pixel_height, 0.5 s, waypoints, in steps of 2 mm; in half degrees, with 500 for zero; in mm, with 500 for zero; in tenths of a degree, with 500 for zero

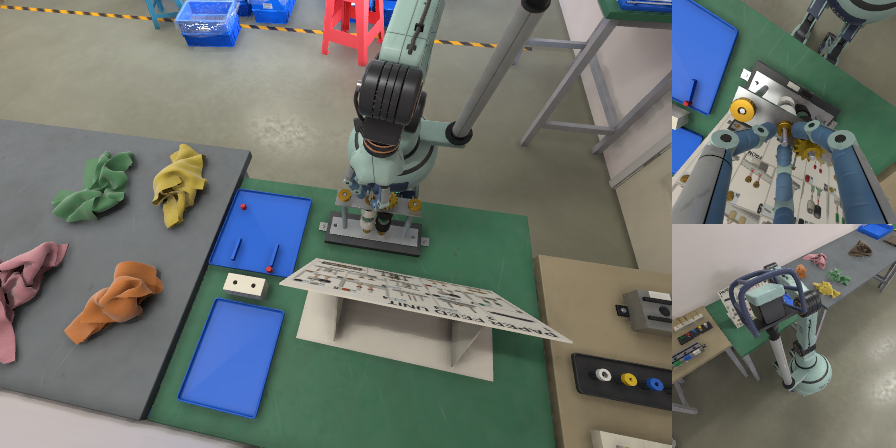R 58 541 363, -3 100 1, 98 3 -18, 20, tips 0 -18 147, 16 9 146, -15 9 146. Base. Camera 1484, -2 88 48, 100 3 0

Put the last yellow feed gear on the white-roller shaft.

R371187484500500499499t500499500i500500500m499500500 B500500500
